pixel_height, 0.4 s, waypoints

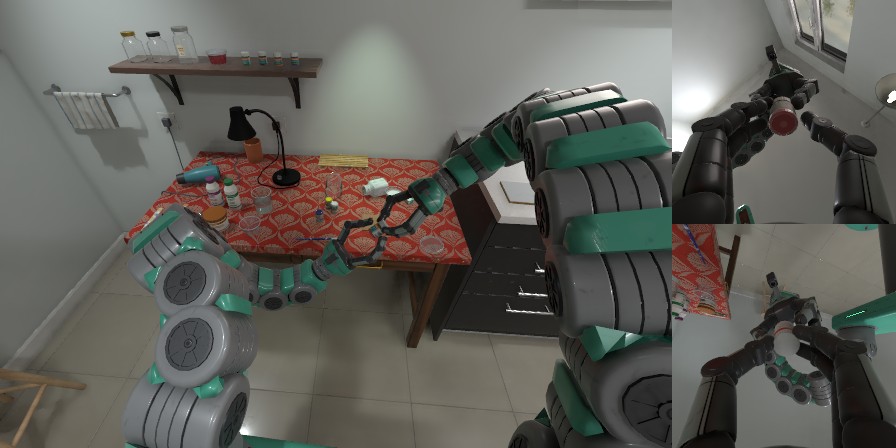R 120 467 516, -76 62 -18, 33 13 -94, 18, tips 0 -17 145, 12 17 146, -12 19 146. L 92 487 508, 76 -62 19, -51 -40 76, 37, tips 0 27 145, 12 -26 147, -12 -27 147. Camera 738, 0 67 74, 100 0 0

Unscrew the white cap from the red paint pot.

R385223271500500500485t500527486i500480492m500477490 L372232249509493502501t500500500i500500500m500500500
